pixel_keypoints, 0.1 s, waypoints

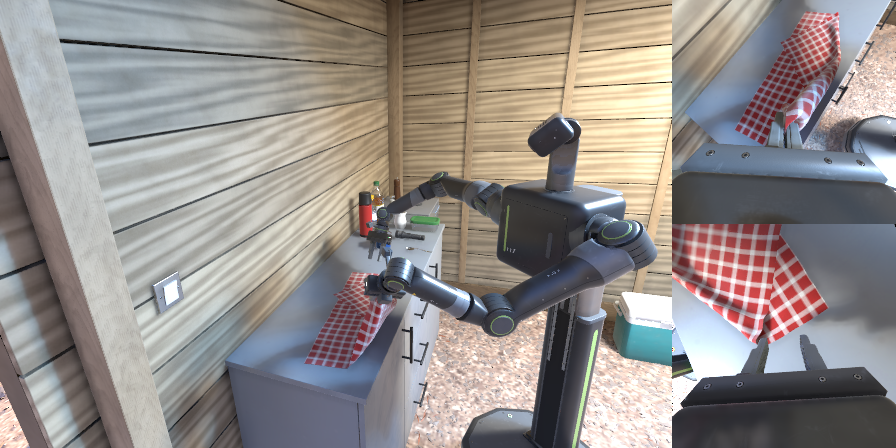R 182 158 1769, -22 97 -2, -72 -15 68, 45. L 116 221 1150, -22 46 86, 97 13 18, 2. Camera 830, -6 -94 -34

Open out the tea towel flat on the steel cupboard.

R523516459525557466518552475 L549588500538607500534606501
